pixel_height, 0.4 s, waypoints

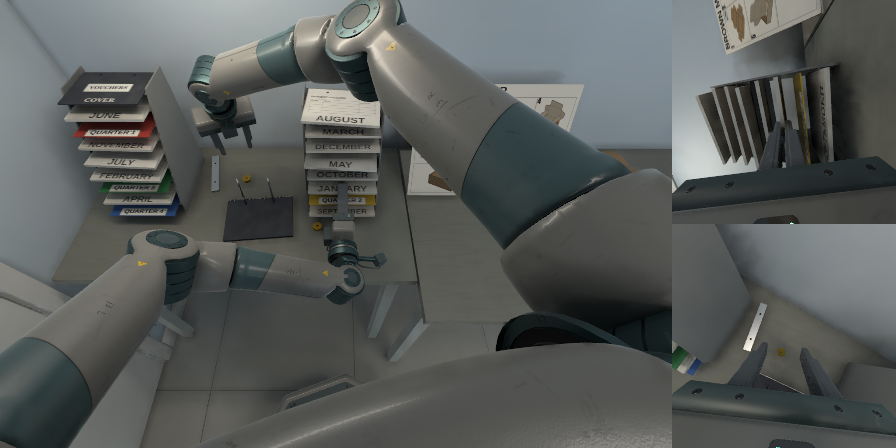R -271 573 640, -14 93 35, 93 0 37, 61. L 18 610 514, 0 0 100, 0 100 0, 6. Base. Camera 715, 0 83 56, 100 0 0

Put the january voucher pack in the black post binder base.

R235145142 L340228110500500500495 B500500500
